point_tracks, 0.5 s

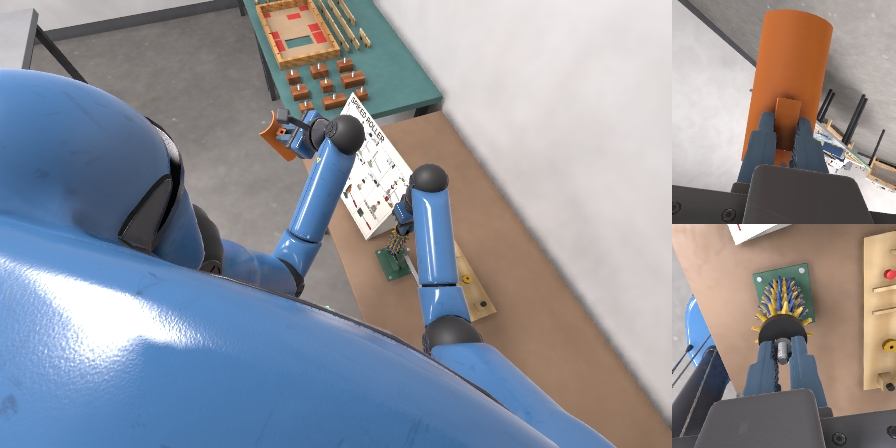R 195 11 822, 0 45 89, 95 -29 15, 14. L -124 -220 725, -63 -23 74, -44 89 -10, 17. Base. Camera 1747, 0 -45 -89
0: (415.5, 205.1, 0.715)
1: (399.3, 228.6, 0.819)
2: (410.5, 225.1, 0.825)
10: (312.9, 134.1, 0.636)
11: (281.4, 140.4, 0.723)
12: (288.3, 127.3, 0.727)
base: (0.000, 0.000, 0.000)

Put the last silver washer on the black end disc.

0: (415.2, 205.5, 0.718)
1: (399.9, 228.7, 0.822)
2: (409.5, 225.6, 0.827)
10: (312.9, 134.1, 0.636)
11: (282.1, 139.0, 0.723)
12: (287.6, 128.7, 0.726)
